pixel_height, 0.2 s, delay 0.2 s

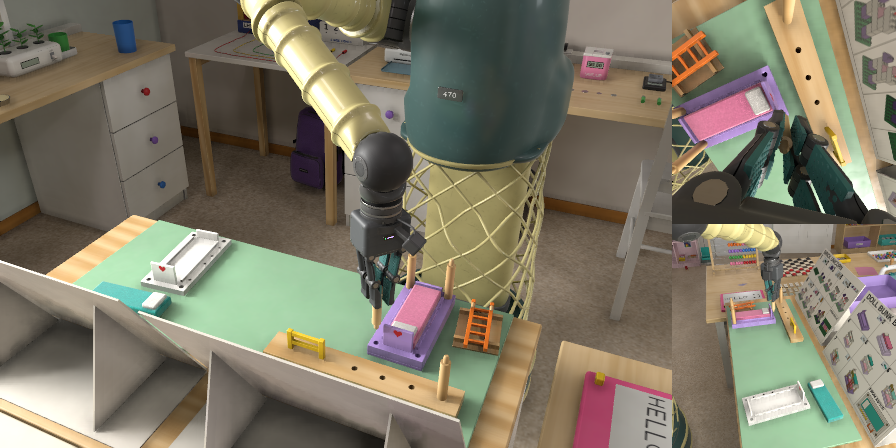R 64 625 812, -1 100 -1, -91 -1 -42, 11. Camera 774, 0 52 85, 100 1 0

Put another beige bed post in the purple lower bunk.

R377302121501500500489
